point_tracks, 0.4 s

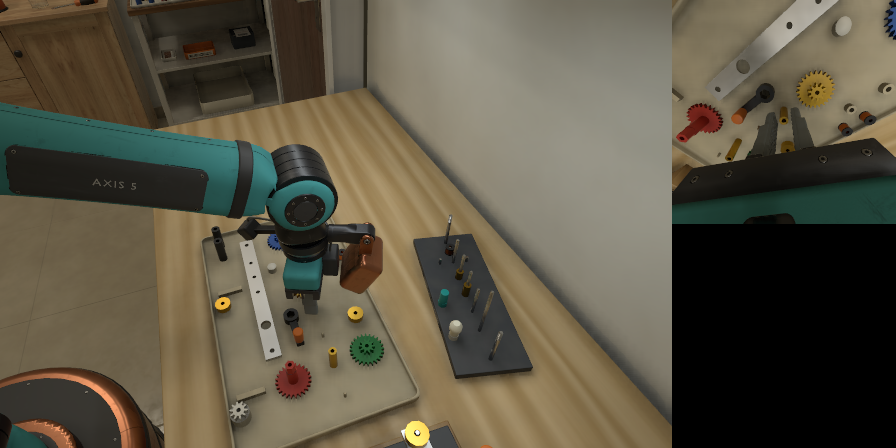R -37 119 673, 4 73 68, 8 -69 72, 20. Camera 1381, -4 -73 -69
0: (304.5, 245.7, 0.591)
1: (309.7, 309.1, 0.659)
2: (312.9, 288.2, 0.688)

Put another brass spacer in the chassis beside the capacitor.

0: (304.2, 245.7, 0.592)
1: (310.3, 303.7, 0.667)
2: (312.0, 293.1, 0.681)
